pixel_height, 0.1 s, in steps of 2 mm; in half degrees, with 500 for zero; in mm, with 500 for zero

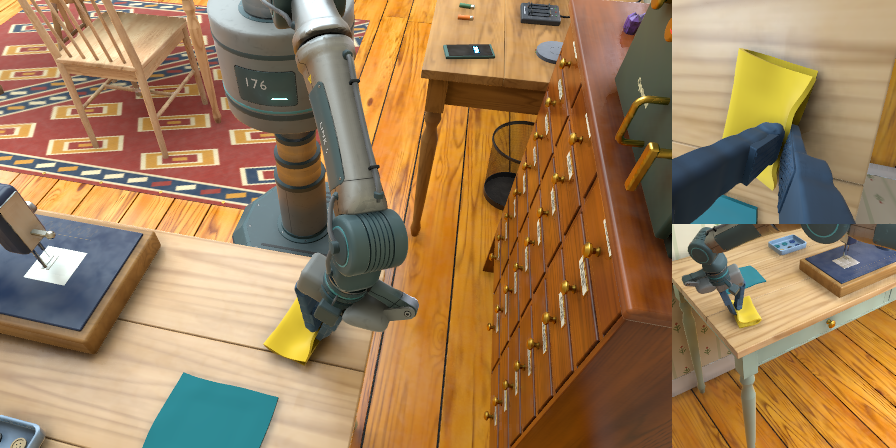R -40 688 378, -27 96 7, 85 27 -44, 2. Camera 1476, -2 76 66, 100 2 0

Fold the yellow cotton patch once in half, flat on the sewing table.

R325328394497500496522
